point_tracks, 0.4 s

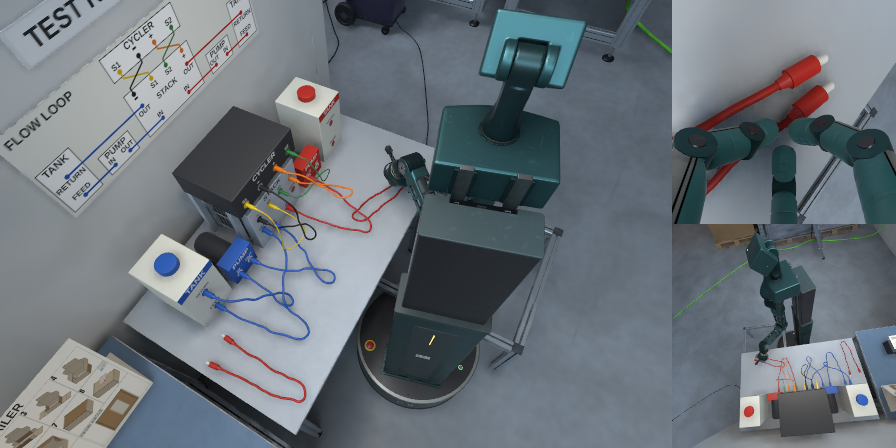R 258 -158 1469, 40 12 91, 91 9 -42, 11, tips 0 -14 152, 12 7 152, -13 7 151. Base. Camera 2055, -6 -50 -86
0: (397.7, 171.5, 1.360)
1: (402.3, 179.0, 1.475)
2: (410.8, 179.4, 1.462)
3: (0.000, -0.014, 0.152)
4: (0.012, 0.007, 0.152)
5: (-0.013, 0.007, 0.151)
base: (0.000, 0.000, 0.000)

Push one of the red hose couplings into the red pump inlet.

0: (397.4, 173.7, 1.371)
1: (400.7, 180.7, 1.489)
2: (411.8, 181.3, 1.472)
3: (0.000, -0.022, 0.152)
4: (0.018, 0.010, 0.152)
5: (-0.018, 0.010, 0.152)
